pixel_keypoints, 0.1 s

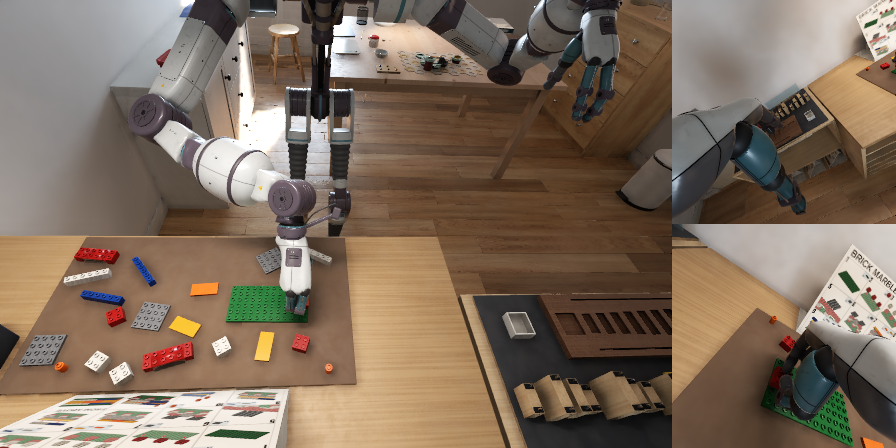R -87 182 788, -6 70 71, -1 71 -70, 0, tips 24 44 131, 28 69 134, 9 54 91. L 531 -293 756, -6 67 74, -6 -75 66, 119, tips 21 13 152, 30 -130 154, 6 -130 154. Base. Camera 748, 6 -67 -74

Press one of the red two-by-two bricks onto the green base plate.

R463570510464609510463619510t500502499i501497499m500499496 L760228499712290499743334499 B500500500
